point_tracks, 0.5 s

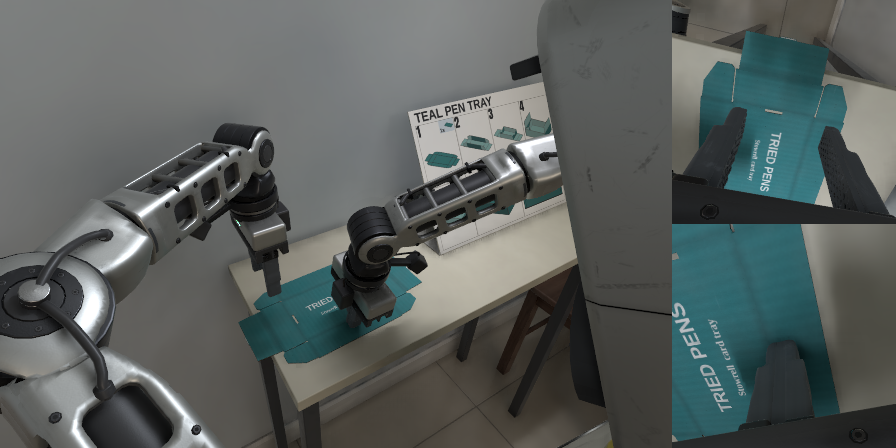R 31 162 662, -9 71 70, 48 65 -59, 0. L -109 79 601, 3 82 57, -49 -49 72, 55. Base. Camera 529, -1 -82 -58
0: (363.0, 274.9, 0.578)
1: (350.2, 313.3, 0.668)
2: (356.1, 322.6, 0.656)
10: (253.2, 208.8, 0.532)
11: (256.3, 260.3, 0.628)
12: (273.9, 288.7, 0.574)
base: (0.000, 0.000, 0.000)

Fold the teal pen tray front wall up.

0: (374.9, 281.2, 0.550)
1: (364.4, 326.4, 0.633)
2: (371.2, 335.8, 0.620)
10: (291.7, 224.7, 0.616)
11: (307.4, 275.4, 0.694)
12: (317.8, 286.7, 0.662)
